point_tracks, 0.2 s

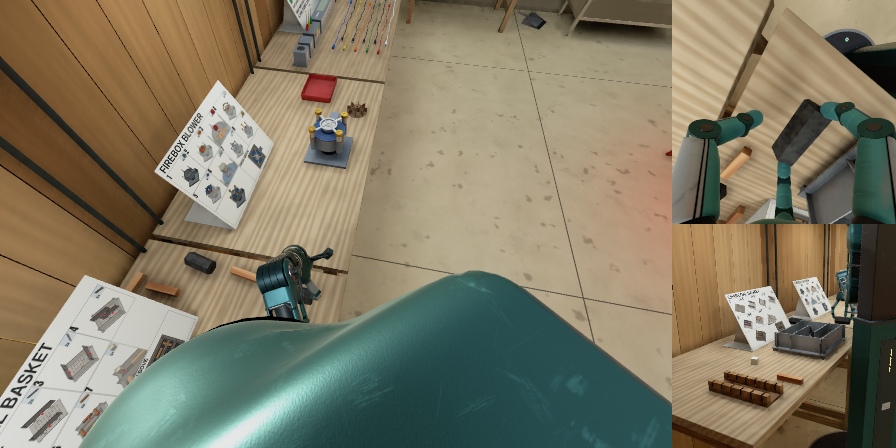R -103 162 791, 0 51 86, -15 85 -51, 83, tips 0 -37 152, 49 28 153, -49 28 153. Base. Camera 853, 0 -52 -86
0: (291.9, 265.0, 0.688)
1: (301.4, 264.7, 0.817)
2: (293.4, 300.3, 0.764)
3: (0.000, -0.037, 0.152)
4: (0.049, 0.028, 0.153)
5: (-0.049, 0.028, 0.153)
base: (0.000, 0.000, 0.000)

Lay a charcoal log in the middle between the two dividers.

0: (284.1, 260.9, 0.662)
1: (294.3, 263.7, 0.787)
2: (287.6, 295.1, 0.742)
4: (0.035, 0.020, 0.152)
5: (-0.035, 0.020, 0.152)
